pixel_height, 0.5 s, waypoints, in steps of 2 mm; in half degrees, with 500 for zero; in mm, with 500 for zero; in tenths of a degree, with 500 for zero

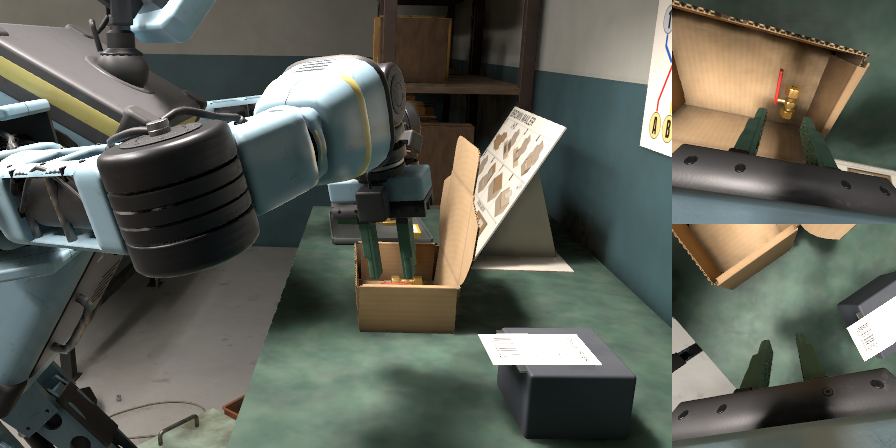R 71 256 752, 18 98 10, 93 -13 -35, 30. L 123 324 1029, 16 99 0, 2 -1 100, 43. Base. Camera 1253, 0 26 97, 100 -1 0

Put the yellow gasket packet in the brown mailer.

R391266499500500500501 L402211490500500500500 B500500501
